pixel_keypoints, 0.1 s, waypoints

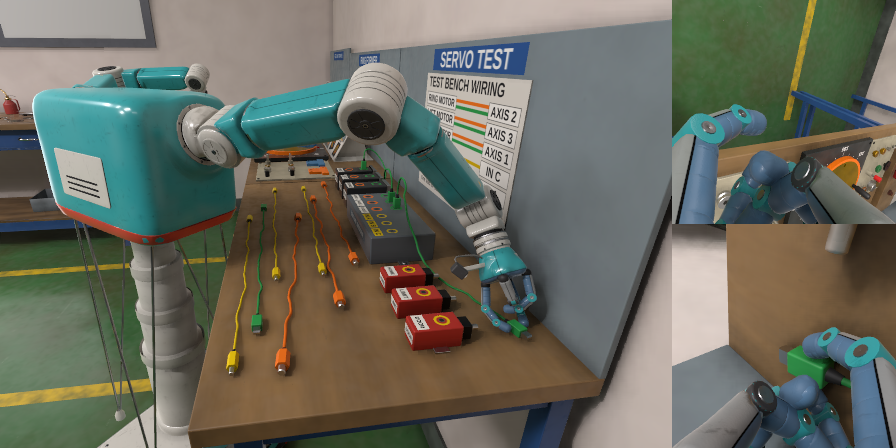R 317 166 654, 24 92 -31, 48 16 86, 0, tips 0 26 79, 26 0 123, 0 26 123, 15 0 92. L -510 -371 1453, -22 55 81, -87 -48 8, 0, tips 0 -26 78, 25 0 123, 0 -25 124, 15 0 92. Base. Camera 1256, 0 -92 -39

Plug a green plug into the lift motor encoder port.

R658546501683646498684644505t500498507i501500500m500499500r504500491 L363315500363351500368354500t500502505i500500500m500500500r503500491 B500500500
